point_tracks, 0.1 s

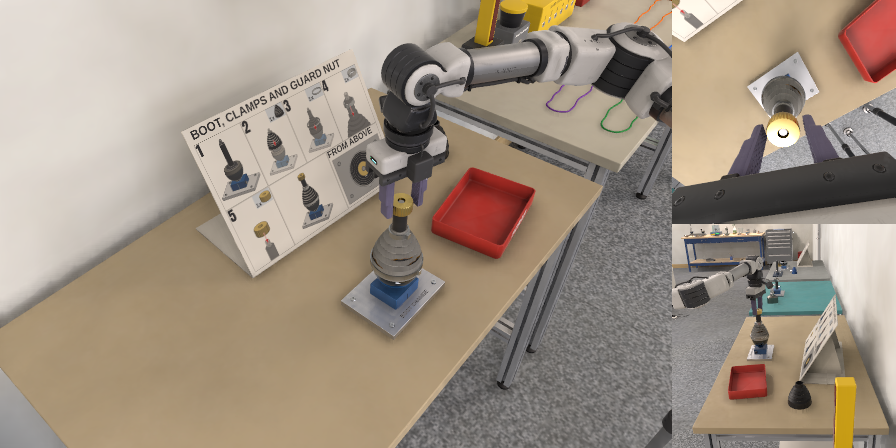R 104 -33 903, 2 72 69, 87 -35 34, 47. Base. Camera 1674, -2 -72 -69
0: (406.3, 139.4, 0.820)
1: (383.3, 209.4, 0.892)
2: (418.4, 195.0, 0.915)
base: (0.000, 0.000, 0.000)

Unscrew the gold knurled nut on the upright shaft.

0: (406.0, 139.4, 0.820)
1: (379.6, 202.6, 0.903)
2: (421.9, 201.5, 0.903)
